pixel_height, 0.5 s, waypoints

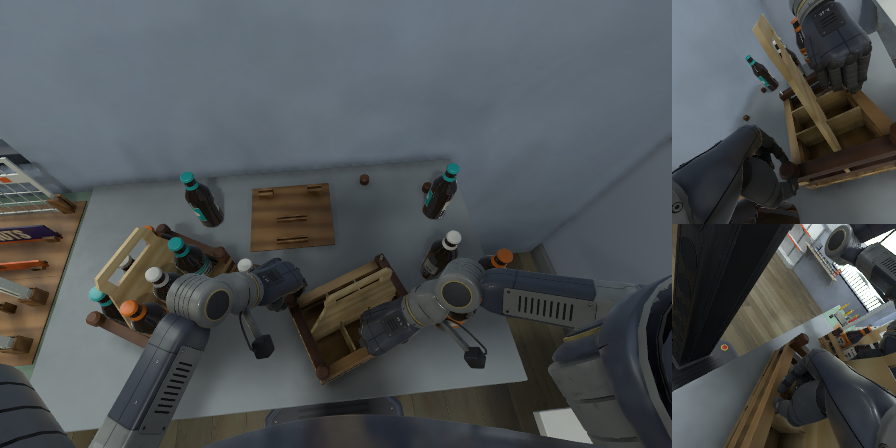R 85 687 123, -6 99 9, -89 -1 -45, 0, tips 15 36 124, 16 57 125, 6 44 74, -9 40 67, -21 39 59. L -94 661 203, 1 100 1, -75 1 -66, 13, tips 17 -27 124, 15 -65 126, 7 -45 70, -10 -42 62, -22 -40 56. Base. Head -6 60. Camera 774, 0 87 50, 100 0 0

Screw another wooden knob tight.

R379341078500500499502t501499501i500505501m500500500l500500500 L289298113500500500487t490489499i508511498m500500499l500500500 B500500500 E500500
